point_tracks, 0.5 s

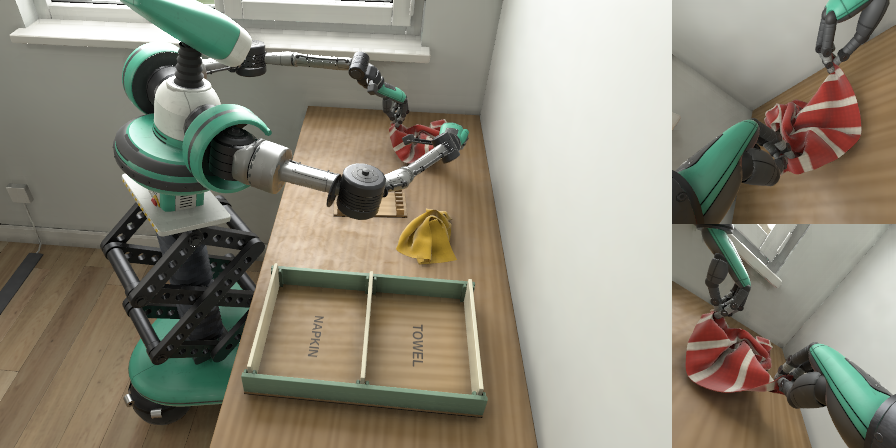R 320 -220 1611, 15 36 92, 28 -91 31, 0, tips 16 53 119, 24 58 126, 3 53 124, -12 51 122, -27 53 110. L 182 -318 1733, 5 75 66, -99 14 -8, 0, tips 12 -52 119, 24 -54 125, 3 -60 126, -13 -52 122, -28 -53 109. Base. Camera 975, 0 -75 -66
0: (446.5, 125.9, 1.501)
1: (444.3, 150.4, 1.608)
2: (445.8, 144.5, 1.614)
3: (0.016, 0.053, 0.119)
4: (0.024, 0.058, 0.126)
5: (0.003, 0.053, 0.124)
6: (-0.012, 0.051, 0.122)
7: (-0.027, 0.053, 0.110)
10: (394.1, 86.2, 1.653)
11: (390.1, 121.6, 1.732)
12: (396.4, 120.8, 1.733)
13: (0.012, -0.052, 0.119)
14: (0.024, -0.054, 0.125)
15: (0.003, -0.060, 0.126)
16: (-0.013, -0.052, 0.122)
17: (-0.028, -0.053, 0.109)
base: (0.000, 0.000, 0.000)

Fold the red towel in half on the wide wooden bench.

0: (444.7, 117.2, 1.477)
1: (443.1, 143.2, 1.584)
2: (444.9, 137.2, 1.590)
3: (0.020, 0.078, 0.103)
4: (0.019, 0.035, 0.115)
5: (0.004, 0.045, 0.120)
6: (-0.012, 0.052, 0.122)
7: (-0.028, 0.054, 0.109)
10: (389.2, 76.8, 1.631)
11: (387.1, 112.8, 1.711)
12: (393.4, 111.6, 1.712)
13: (0.020, -0.077, 0.103)
14: (0.020, -0.036, 0.115)
15: (0.005, -0.047, 0.120)
